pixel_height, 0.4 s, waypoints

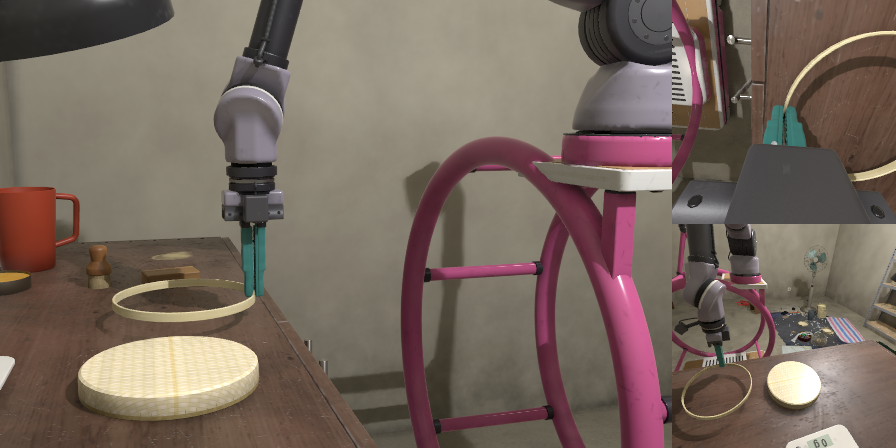R -116 231 953, 0 100 0, -96 0 -26, 2. Camera 275, 0 15 99, 100 0 0

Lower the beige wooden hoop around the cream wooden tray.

R252268075500500500498
